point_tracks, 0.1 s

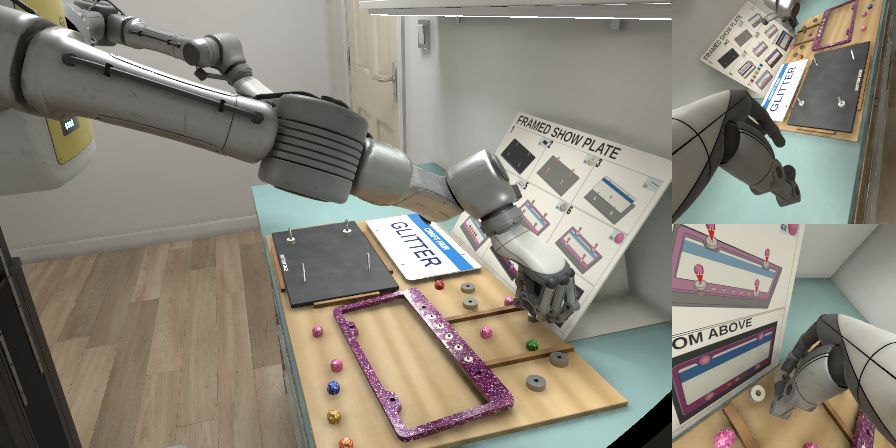R 316 143 807, 8 92 38, 63 25 -74, 2, tips 18 39 122, 18 67 124, 7 47 69, -11 45 62. L -176 -204 1255, 6 92 39, -84 -16 52, 14, tips 16 -29 122, 18 -72 123, 7 -47 80, -11 -43 72. Base. Camera 500, -7 -92 -39
0: (545.1, 245.4, 0.761)
1: (532.7, 312.8, 0.815)
2: (545.8, 318.3, 0.799)
3: (0.018, 0.039, 0.122)
4: (0.018, 0.067, 0.124)
5: (0.007, 0.047, 0.069)
6: (-0.011, 0.045, 0.062)
10: (256.0, 87.5, 1.208)
11: (256.7, 137.8, 1.264)
12: (267.6, 138.9, 1.246)
13: (0.016, -0.029, 0.122)
14: (0.018, -0.072, 0.123)
15: (0.007, -0.047, 0.080)
16: (-0.011, -0.043, 0.072)
base: (0.000, 0.000, 0.000)

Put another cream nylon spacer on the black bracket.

0: (527.4, 227.3, 0.768)
1: (516.2, 295.8, 0.821)
2: (528.4, 299.8, 0.807)
3: (0.018, 0.045, 0.120)
4: (0.019, 0.060, 0.121)
5: (0.007, 0.048, 0.068)
6: (-0.011, 0.046, 0.061)
10: (255.8, 87.5, 1.208)
11: (256.5, 137.8, 1.263)
12: (267.5, 138.9, 1.246)
15: (0.006, -0.047, 0.081)
